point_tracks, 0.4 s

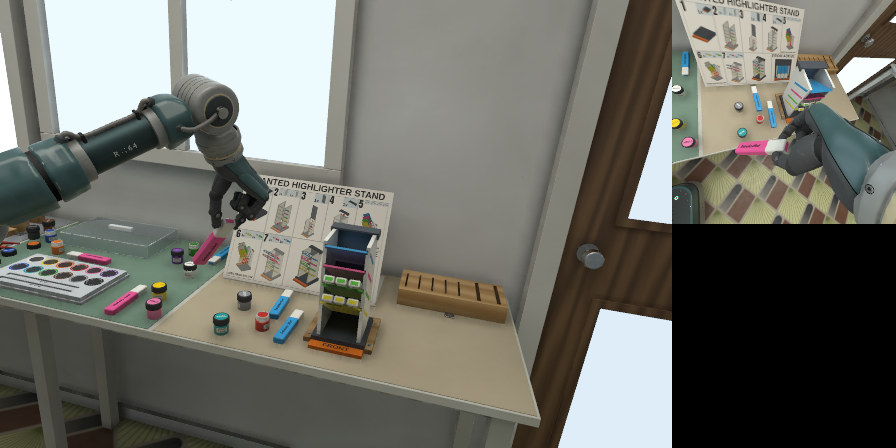R -186 -4 755, -39 84 37, 75 6 66, 10, tips 16 29 124, 16 63 126, 7 45 62, -10 43 56, -22 42 51. Base. Camera 542, 8 -95 -32
0: (249.1, 158.5, 0.711)
1: (219.0, 220.3, 0.745)
2: (234.9, 221.4, 0.765)
3: (0.016, 0.029, 0.124)
4: (0.016, 0.063, 0.126)
5: (0.007, 0.045, 0.062)
6: (-0.010, 0.043, 0.056)
7: (-0.022, 0.042, 0.051)
base: (0.000, 0.000, 0.000)

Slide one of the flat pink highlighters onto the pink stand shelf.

0: (288.8, 163.5, 0.678)
1: (271.0, 230.1, 0.727)
2: (282.9, 231.5, 0.732)
3: (0.018, 0.050, 0.117)
4: (0.019, 0.041, 0.118)
6: (-0.011, 0.043, 0.055)
7: (-0.021, 0.041, 0.052)
